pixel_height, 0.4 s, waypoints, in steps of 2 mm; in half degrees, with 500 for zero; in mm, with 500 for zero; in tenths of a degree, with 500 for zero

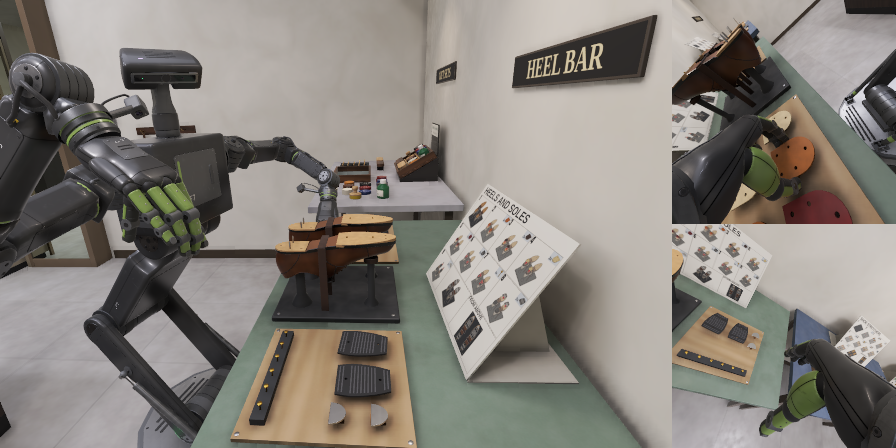R -242 163 452, 0 100 0, 95 0 -32, 96, tips 15 -12 123, 21 106 124, 4 106 125, -13 107 122, -28 104 102. L -62 457 1175, 0 100 -2, 9 2 100, 55, tips 15 -11 124, 23 -81 126, 6 -81 125, -10 -40 63, -21 -40 57. Base. Camera 1285, -1 32 95, 100 4 0

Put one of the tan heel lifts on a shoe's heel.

R161237561 L323238417500500500485t500494499i500503500m500502500r500499498l500500497 B500500500
